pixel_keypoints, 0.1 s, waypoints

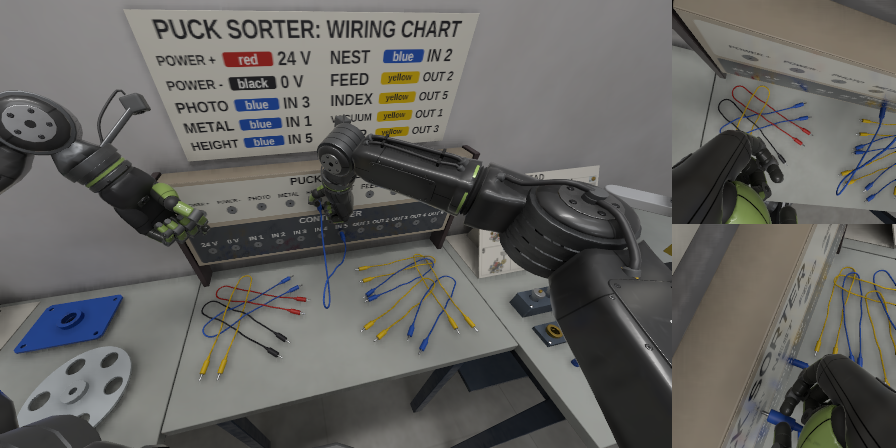R -44 -39 581, -68 29 67, 73 35 59, 1, tips 17 34 106, 18 56 109, 7 45 63, -10 43 56, -22 42 51. L -215 9 403, 84 53 13, 34 -33 -88, 13, tips 17 -27 107, 17 -67 108, 6 -43 74, -10 -40 66, -22 -39 60. Base. Head 13 40. Camera 598, 0 -76 -64

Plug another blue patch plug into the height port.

R516447500479473504483476496t504517489i504483487m500499501r500500500l500500500 L307448500372503507375510496t500500500i499500500m500500500r500500499l500500500 B500500500 E497500
